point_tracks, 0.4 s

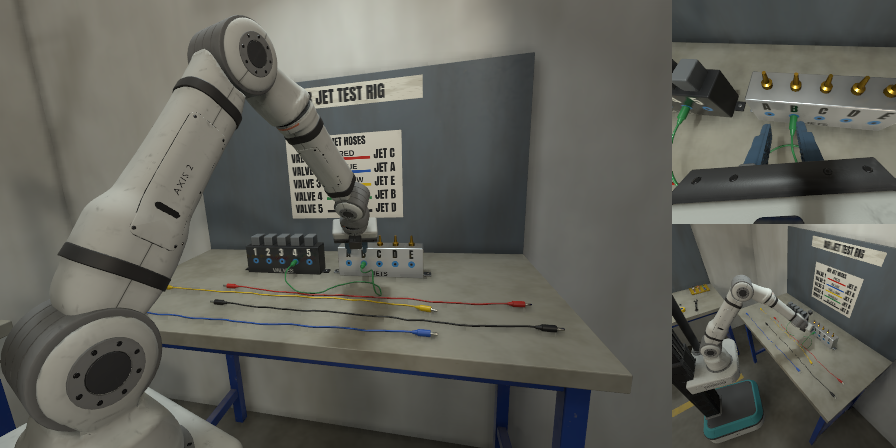R 58 68 927, 10 54 84, 100 -4 -9, 32. Base. Camera 370, -6 -98 -21
0: (353.6, 224.5, 0.826)
1: (346.6, 247.8, 0.929)
2: (365.1, 247.1, 0.924)
base: (0.000, 0.000, 0.000)

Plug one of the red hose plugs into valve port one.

0: (328.5, 219.7, 0.796)
1: (310.2, 244.1, 0.887)
2: (328.4, 241.2, 0.904)
